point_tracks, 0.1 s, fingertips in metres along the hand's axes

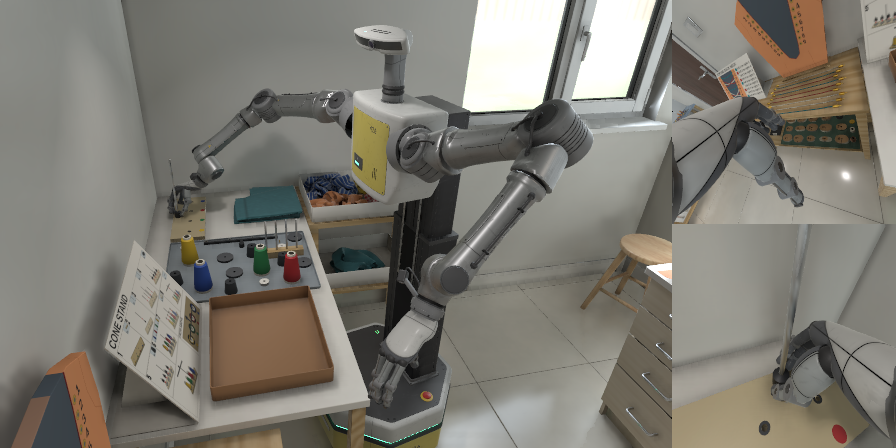R -642 -49 1926, -25 97 7, -87 -25 42, 32, tips 15 26 134, 26 75 135, 7 74 135, -11 44 71. L 118 308 959, -2 87 49, 67 -35 65, 104, tips 9 10 133, 25 -112 135, 6 -113 135, -11 -113 131. Base. Camera 948, 2 -87 -49
0: (183.1, 181.9, 1.917)
1: (181.2, 212.4, 1.915)
2: (171.8, 209.2, 1.937)
3 thumb: (0.015, 0.026, 0.134)
4 index: (0.026, 0.075, 0.135)
5 middle: (0.007, 0.074, 0.135)
6 ring: (-0.011, 0.044, 0.071)
10: (398.5, 330.6, 0.900)
11: (410.9, 359.4, 0.999)
12: (374.7, 394.0, 0.918)
13 thumb: (0.009, 0.010, 0.133)
14 index: (0.025, -0.112, 0.135)
15 middle: (0.006, -0.113, 0.135)
16 ring: (-0.011, -0.113, 0.131)
base: (0.000, 0.000, 0.000)

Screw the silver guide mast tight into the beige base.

0: (183.3, 181.9, 1.918)
1: (181.4, 212.2, 1.916)
2: (172.0, 209.2, 1.937)
3 thumb: (0.014, 0.027, 0.134)
6 ring: (-0.011, 0.043, 0.070)
10: (398.6, 330.5, 0.900)
11: (411.0, 359.3, 0.999)
12: (374.8, 393.9, 0.918)
